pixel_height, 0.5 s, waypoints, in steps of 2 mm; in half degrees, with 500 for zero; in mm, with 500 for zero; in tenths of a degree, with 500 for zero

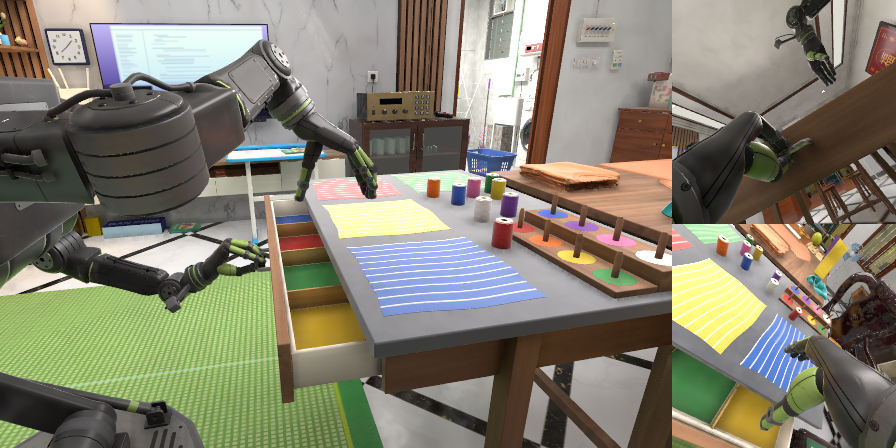R -7 169 639, 0 100 0, 98 0 21, 96, tips 15 -12 123, 21 106 124, 4 106 125, -13 107 122, -28 104 102. L -185 378 816, 98 18 5, -18 98 -1, 0, tips 16 -39 122, 21 -49 125, 6 -45 122, -12 -47 122, -29 -51 110. Base. Camera 1041, -1 33 94, 100 2 0

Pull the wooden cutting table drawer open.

R333191436500500500500 L245261332500500499500t505464480i497524487m499505497r500500500l502503499
